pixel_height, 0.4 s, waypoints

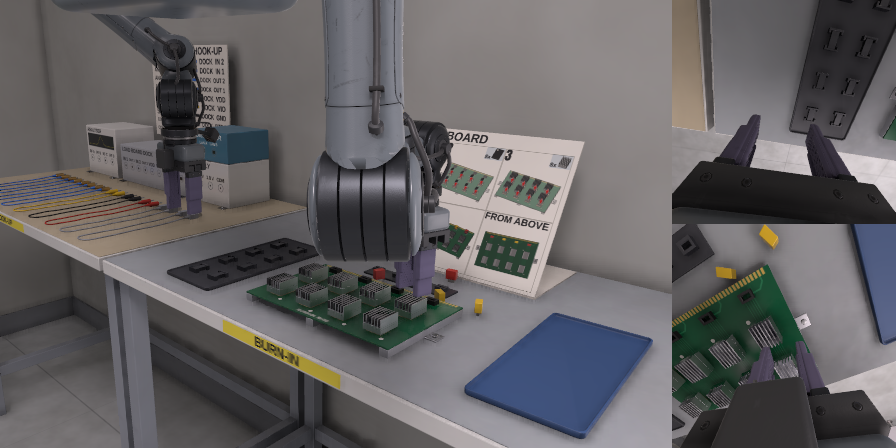R 120 324 846, 0 100 0, 52 0 -85, 32. L -300 280 1155, 0 100 0, 74 0 -68, 60. Base. Camera 403, 0 26 96, 100 -1 0

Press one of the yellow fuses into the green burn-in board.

R454273081500556500500 L183204123
